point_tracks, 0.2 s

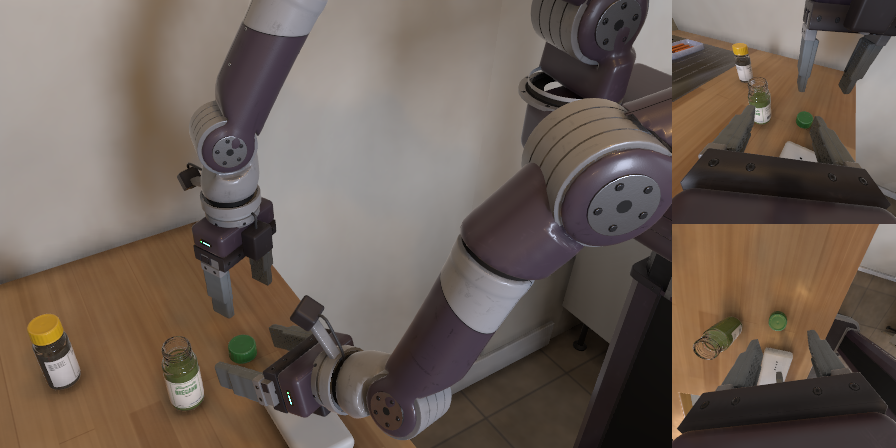R -121 84 829, 1 80 60, 57 -50 65, 64. L -97 156 761, -74 -4 67, 63 -38 68, 78. Camera 674, -1 -80 -60
0: (232.1, 213.2, 0.757)
1: (219.5, 307.2, 0.802)
2: (262.8, 270.6, 0.857)
10: (327.9, 374.2, 0.680)
11: (282.0, 334.0, 0.794)
12: (222.7, 376.8, 0.727)

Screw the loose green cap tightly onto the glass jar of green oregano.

0: (227.9, 231.3, 0.767)
1: (219.4, 324.9, 0.809)
2: (255.3, 284.6, 0.869)
10: (317.2, 395.2, 0.687)
11: (260.4, 349.1, 0.790)
12: (208.5, 404.2, 0.722)
